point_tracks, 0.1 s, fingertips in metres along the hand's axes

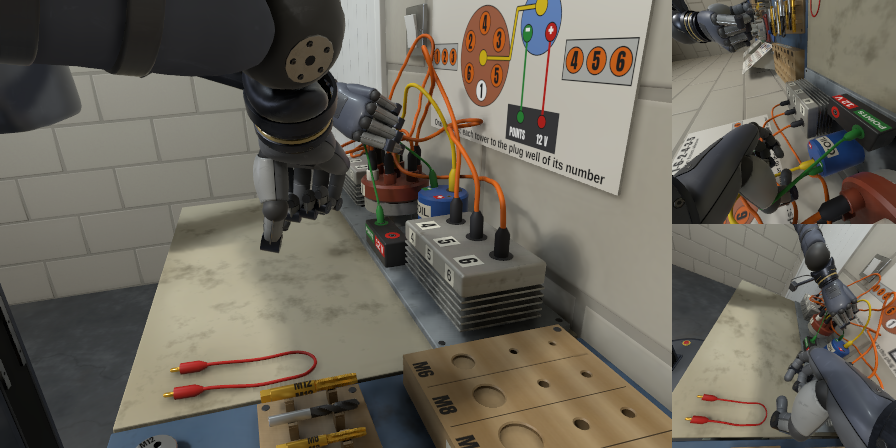R -54 17 444, -11 91 39, 13 -38 92, 12, tips 17 28 106, 17 66 108, 6 44 74, -10 40 66, -21 39 60. L 100 -114 682, 88 38 28, -14 -35 93, 8, tips 19 -31 106, 18 -65 107, 7 -44 74, -10 -40 66, -22 -39 59. Base. Camera 321, -6 -93 -37
0: (288.7, 117.6, 0.397)
1: (275.7, 246.7, 0.430)
2: (283.6, 233.2, 0.459)
3 thumb: (0.017, 0.028, 0.106)
4 index: (0.017, 0.066, 0.108)
5 middle: (0.006, 0.044, 0.074)
6 ring: (-0.010, 0.040, 0.066)
7 little: (-0.021, 0.039, 0.060)
10: (331.2, 112.0, 0.648)
11: (398.7, 145.8, 0.695)
12: (403.9, 149.4, 0.669)
13 thumb: (0.019, -0.031, 0.106)
14 index: (0.018, -0.065, 0.107)
15 middle: (0.007, -0.044, 0.074)
16 ring: (-0.010, -0.040, 0.066)
17 little: (-0.022, -0.039, 0.059)
base: (0.000, 0.000, 0.000)

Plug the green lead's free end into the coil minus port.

0: (284.8, 116.2, 0.398)
1: (272.4, 245.5, 0.430)
2: (280.7, 231.9, 0.460)
3 thumb: (0.017, 0.027, 0.106)
4 index: (0.017, 0.067, 0.108)
5 middle: (0.007, 0.044, 0.074)
6 ring: (-0.010, 0.041, 0.066)
10: (328.6, 106.5, 0.646)
11: (395.7, 140.5, 0.696)
12: (401.9, 144.9, 0.664)
13 thumb: (0.013, -0.025, 0.106)
14 index: (0.017, -0.065, 0.107)
15 middle: (0.007, -0.044, 0.073)
17 little: (-0.021, -0.039, 0.059)
base: (0.000, 0.000, -0.001)
